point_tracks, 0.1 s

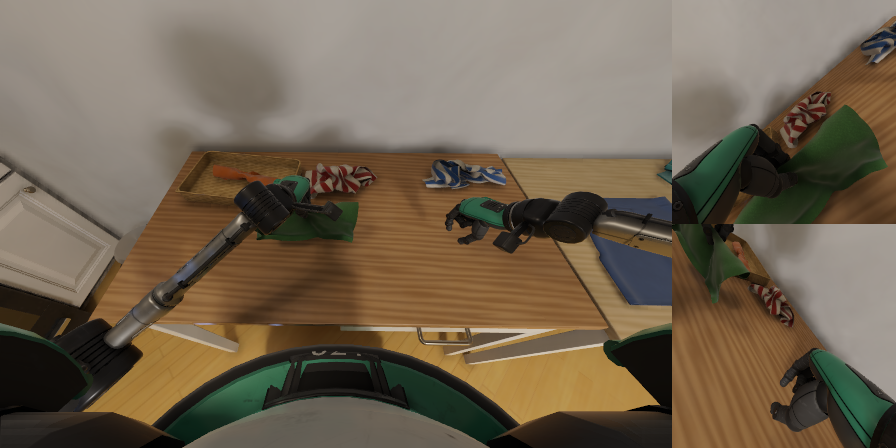R 293 22 547, -2 54 84, -46 -75 47, 13, tips 15 27 124, 15 67 125, 6 43 74, -10 40 66, -21 40 59. L -78 -37 550, 2 41 91, -11 91 -41, 1, tips 18 -34 126, 22 -52 126, 3 -49 126, -13 -47 121, -28 -81 109. Base. Head 0 52. Camera 1381, 0 -58 -81
0: (483.6, 201.7, 0.446)
1: (460.0, 237.5, 0.539)
2: (450.2, 227.0, 0.555)
3: (0.015, 0.027, 0.124)
4: (0.015, 0.067, 0.125)
5: (0.006, 0.043, 0.074)
6: (-0.010, 0.040, 0.066)
7: (-0.021, 0.040, 0.059)
10: (294.3, 179.2, 0.441)
11: (302.7, 211.8, 0.546)
12: (304.2, 204.1, 0.555)
13: (0.018, -0.034, 0.126)
14: (0.022, -0.052, 0.126)
15: (0.003, -0.049, 0.126)
16: (-0.013, -0.047, 0.121)
17: (-0.028, -0.081, 0.109)
base: (0.000, 0.000, 0.000)
head: (-0.001, 0.906)

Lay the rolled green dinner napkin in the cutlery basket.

0: (483.5, 201.7, 0.446)
1: (459.9, 237.4, 0.539)
2: (450.2, 227.0, 0.555)
10: (282.0, 173.1, 0.450)
11: (293.1, 205.4, 0.556)
12: (294.8, 198.4, 0.564)
13: (0.016, -0.047, 0.122)
14: (0.021, -0.044, 0.124)
15: (0.004, -0.045, 0.124)
16: (-0.012, -0.046, 0.122)
17: (-0.028, -0.082, 0.109)
head: (0.000, 0.905)
